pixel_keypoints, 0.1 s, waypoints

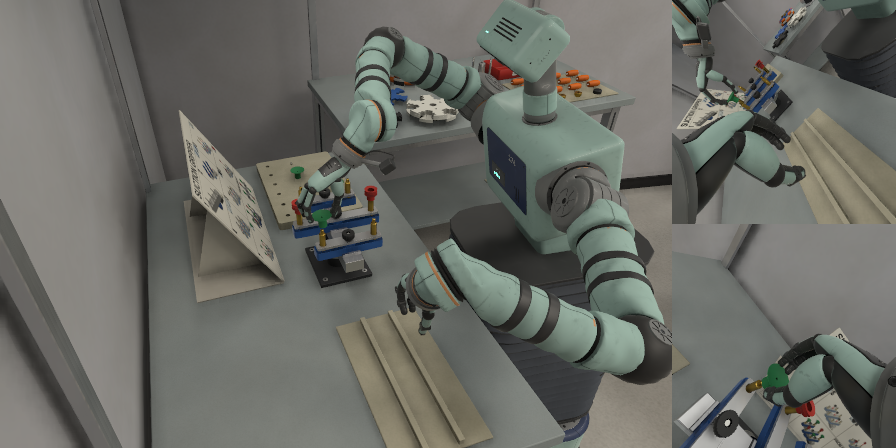R -26 -19 997, -4 80 60, -93 20 -32, 33, tips 13 18 105, 17 65 105, 2 63 106. L 129 151 829, 3 81 58, 31 55 -78, 36, tips 13 -15 104, 18 -64 105, 3 -63 105. Base. Camera 750, -3 -81 -58

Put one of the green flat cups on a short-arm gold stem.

R487403500495481498477487502t500505499i501498500m500497499 L584553500585654502572623498t500500500 B500499500
